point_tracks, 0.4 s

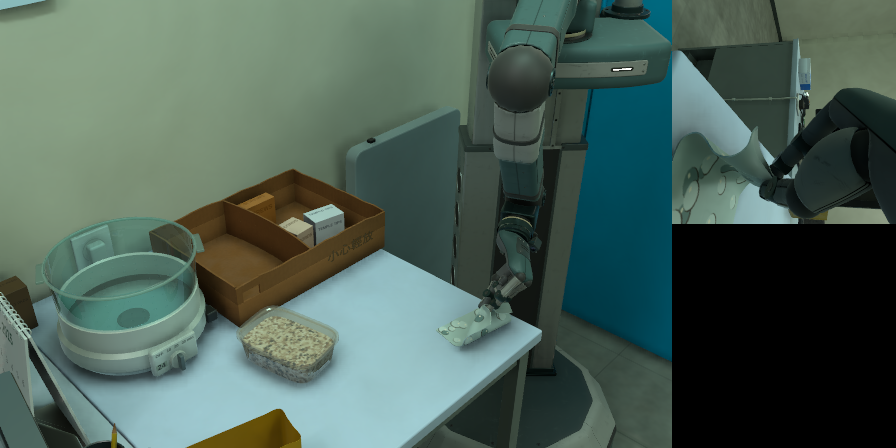R 277 149 1344, -61 79 9, 25 30 -92, 0, tips 14 34 124, 17 47 124, 6 45 63. Camera 1600, -3 -86 -51
0: (529.6, 253.3, 1.333)
1: (485.4, 303.2, 1.353)
2: (490.2, 307.6, 1.335)
3: (0.014, 0.034, 0.124)
4: (0.017, 0.047, 0.124)
5: (0.006, 0.045, 0.063)

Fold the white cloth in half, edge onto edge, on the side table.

0: (523.2, 254.7, 1.355)
1: (478.3, 302.9, 1.371)
2: (482.6, 306.6, 1.352)
3: (0.017, 0.050, 0.119)
4: (0.020, 0.032, 0.117)
5: (0.006, 0.045, 0.062)
